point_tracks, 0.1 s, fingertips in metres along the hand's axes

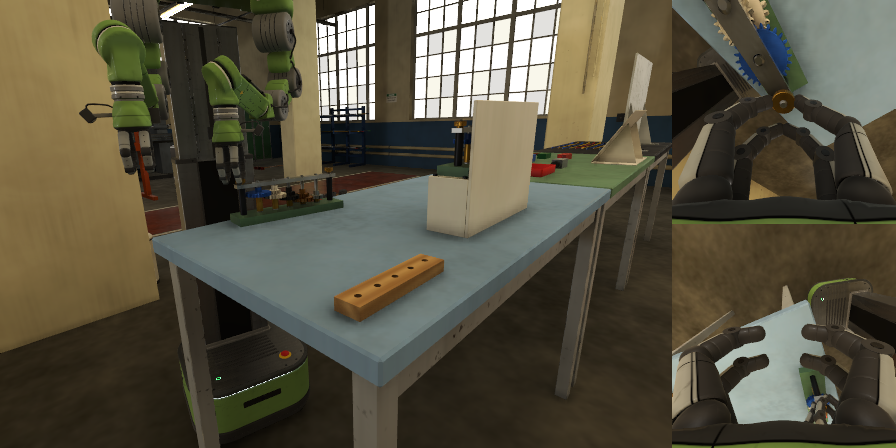R -418 -109 794, 3 96 28, -40 -24 88, 35, tips 18 -26 130, 18 25 131, -18 25 131, -18 -25 131. L -270 -117 961, 3 96 27, 5 27 -96, 18, tips 20 16 146, 18 -18 145, -18 -5 145, -18 4 145. Base. Camera 1118, -3 -96 -27
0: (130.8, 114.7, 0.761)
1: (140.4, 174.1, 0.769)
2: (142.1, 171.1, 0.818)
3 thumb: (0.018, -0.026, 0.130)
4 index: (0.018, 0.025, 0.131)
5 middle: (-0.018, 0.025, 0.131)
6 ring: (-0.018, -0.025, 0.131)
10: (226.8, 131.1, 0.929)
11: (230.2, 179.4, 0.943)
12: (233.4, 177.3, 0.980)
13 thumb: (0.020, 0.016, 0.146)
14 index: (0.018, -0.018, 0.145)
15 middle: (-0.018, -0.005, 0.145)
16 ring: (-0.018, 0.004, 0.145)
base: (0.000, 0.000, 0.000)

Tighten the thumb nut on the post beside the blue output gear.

0: (130.9, 114.7, 0.761)
1: (140.4, 174.1, 0.769)
2: (142.1, 171.1, 0.818)
4 index: (0.018, 0.025, 0.130)
5 middle: (-0.018, 0.026, 0.131)
10: (227.3, 130.9, 0.932)
11: (230.8, 178.7, 0.953)
12: (233.7, 177.3, 0.975)
13 thumb: (0.018, -0.011, 0.132)
14 index: (0.020, 0.017, 0.126)
15 middle: (-0.018, 0.030, 0.120)
16 ring: (-0.018, -0.029, 0.120)
